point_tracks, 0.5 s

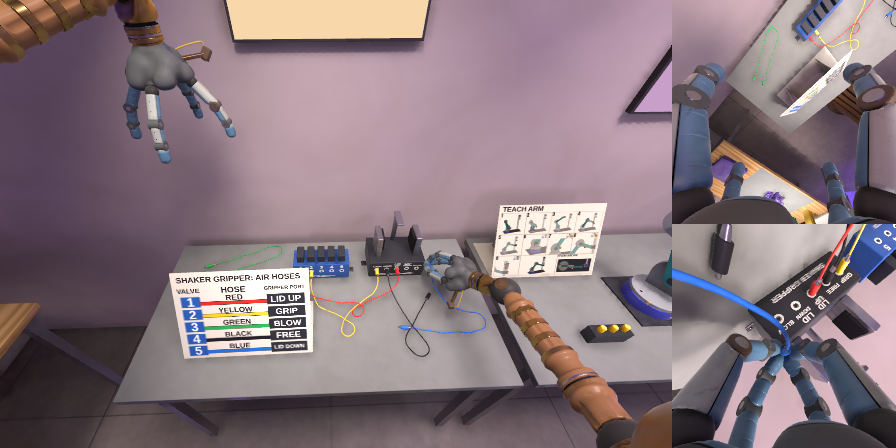R 361 152 1080, -51 -17 84, -22 -92 -32, 8, tips 0 -17 178, 14 7 175, -1 10 174, -10 -2 174. L -361 -219 667, 0 72 69, 100 -3 3, 195, tips 0 110 179, 110 0 179, 0 -110 179, -110 0 179. Base. Camera 965, 0 -72 -70
0: (456.7, 272.7, 0.979)
1: (429.7, 265.7, 1.084)
2: (429.0, 259.4, 1.076)
3: (0.000, -0.017, 0.178)
4: (0.014, 0.007, 0.175)
5: (-0.001, 0.010, 0.174)
6: (-0.010, -0.002, 0.174)
10: (160.6, 75.4, 0.584)
11: (228.3, 129.7, 0.670)
12: (136.0, 131.2, 0.664)
13: (0.000, 0.110, 0.179)
14: (0.110, 0.000, 0.179)
15: (0.000, -0.110, 0.179)
16: (-0.110, 0.000, 0.179)
base: (0.000, 0.000, 0.000)

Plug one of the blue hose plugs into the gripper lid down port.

0: (440.7, 282.8, 0.976)
1: (417.7, 274.0, 1.086)
2: (416.5, 269.6, 1.080)
3: (0.000, -0.002, 0.169)
4: (-0.005, 0.000, 0.163)
5: (0.000, -0.006, 0.164)
6: (0.006, 0.000, 0.164)
10: (160.6, 75.6, 0.584)
11: (228.3, 129.7, 0.670)
12: (136.0, 131.3, 0.664)
